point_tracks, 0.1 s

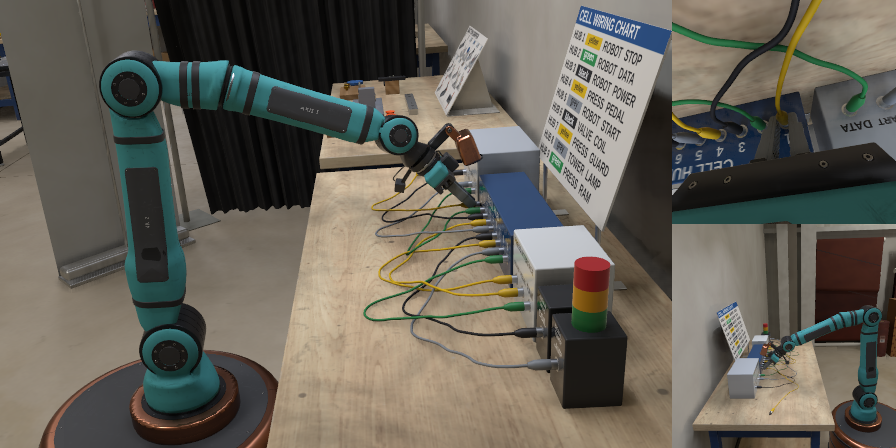R 295 -52 1547, 75 63 22, 3 -37 93, 13. Base. Camera 608, -8 -93 -37
0: (429.2, 164.7, 1.520)
1: (469.2, 202.2, 1.531)
2: (467.0, 197.1, 1.562)
base: (0.000, 0.000, 0.000)

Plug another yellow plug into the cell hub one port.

0: (432.1, 165.5, 1.520)
1: (472.1, 201.3, 1.538)
2: (470.7, 198.2, 1.557)
